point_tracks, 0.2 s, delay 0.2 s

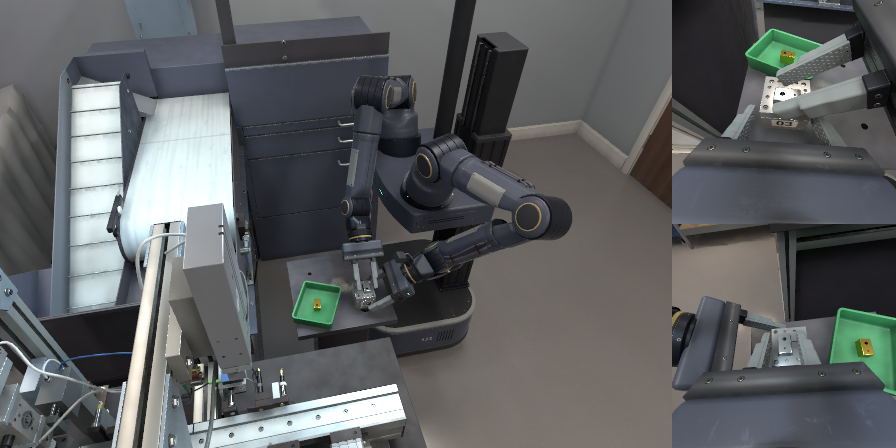R 86 170 1195, 13 98 -18, -99 11 -11, 36. L 97 201 1224, -81 51 29, -16 -67 73, 80. Camera 1660, -1 -74 -67
0: (359.9, 241.7, 1.217)
1: (375.6, 283.0, 1.198)
2: (356.0, 285.4, 1.192)
10: (405.4, 273.9, 1.190)
11: (365.4, 280.4, 1.261)
12: (372.9, 308.0, 1.188)

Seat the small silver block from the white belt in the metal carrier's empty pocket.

0: (359.7, 235.9, 1.209)
1: (375.5, 277.3, 1.191)
2: (355.7, 279.8, 1.185)
10: (411.2, 270.6, 1.185)
11: (370.8, 277.4, 1.256)
12: (378.8, 304.9, 1.183)
